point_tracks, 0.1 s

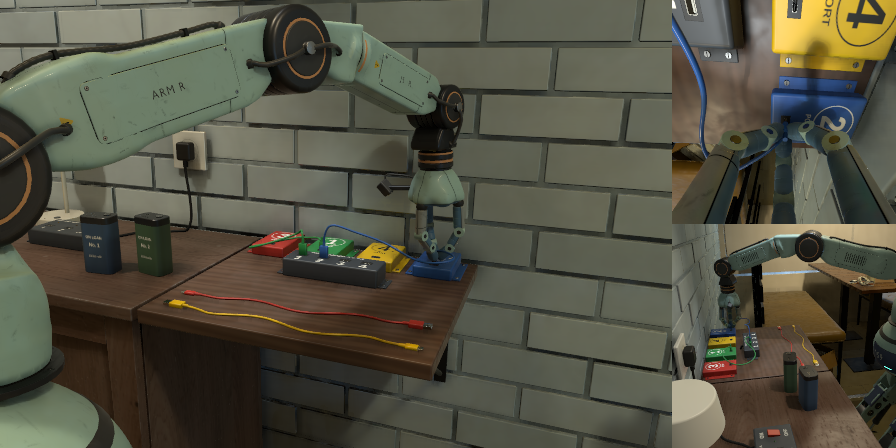R 177 49 1024, 5 97 25, 74 -20 65, 0, tips 0 -7 146, 8 7 146, -6 3 146. Base. Camera 1159, 1 -97 -26
0: (434.7, 183.9, 0.995)
1: (431.8, 252.2, 1.018)
2: (438.9, 249.5, 1.031)
3: (0.000, -0.007, 0.146)
4: (0.008, 0.007, 0.146)
5: (-0.006, 0.003, 0.146)
base: (0.000, 0.000, 0.000)

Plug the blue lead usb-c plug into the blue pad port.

0: (435.9, 183.1, 0.996)
1: (432.2, 251.5, 1.018)
2: (439.1, 249.0, 1.031)
3: (0.000, 0.000, 0.143)
4: (0.000, 0.000, 0.142)
5: (0.001, -0.001, 0.142)
